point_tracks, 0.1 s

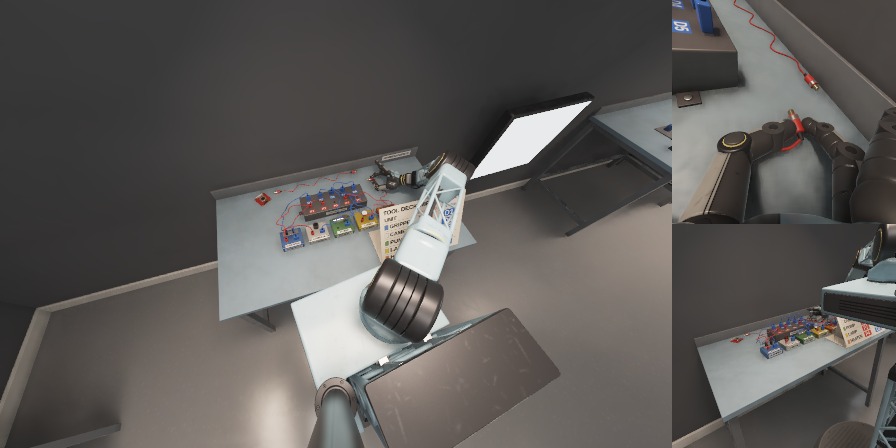R 225 -258 1374, -82 -4 57, 24 -93 28, 7, tips 0 4 167, 30 125 157, 0 34 181, -30 125 156. Camera 1893, 0 -53 -85
0: (390.5, 179.6, 1.305)
1: (371.2, 182.8, 1.370)
2: (372.1, 179.0, 1.378)
3: (0.000, 0.004, 0.167)
4: (0.030, 0.125, 0.157)
5: (0.000, 0.034, 0.181)
6: (-0.030, 0.125, 0.156)

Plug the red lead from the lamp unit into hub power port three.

0: (390.6, 179.1, 1.301)
1: (371.5, 182.0, 1.368)
2: (372.1, 179.1, 1.373)
3: (0.000, 0.008, 0.166)
4: (0.030, 0.127, 0.155)
5: (0.000, 0.022, 0.179)
6: (-0.030, 0.127, 0.156)
